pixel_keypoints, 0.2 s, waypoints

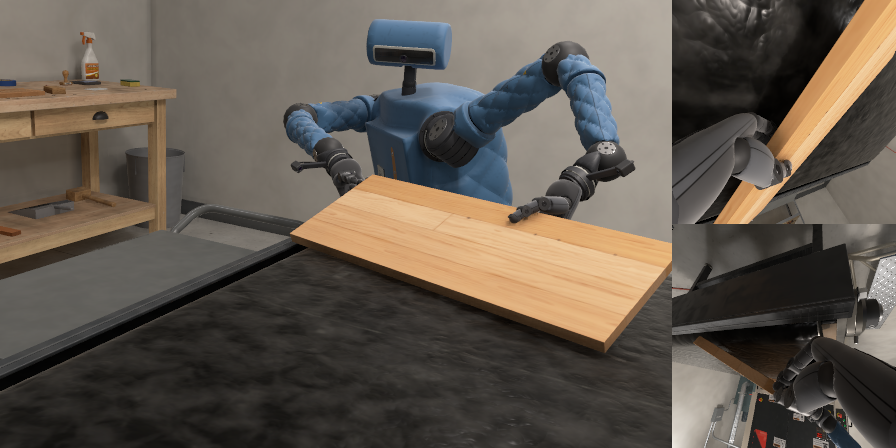R 38 -82 1479, 13 -9 -99, 43 90 -2, 0, tips 17 40 123, 24 51 125, 6 50 124, -13 52 121. L 298 -10 1193, -91 -2 -42, 10 -98 -16, 19, tips 18 -48 120, 27 -85 124, 6 -82 125, -15 -75 121. Camera 1249, 6 -96 -26

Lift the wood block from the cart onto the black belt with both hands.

R508448504514428504519445504t500490501i501512503m500513503r499513502 L733491500679479502677501501t501495498i500506500m500505499r500502500
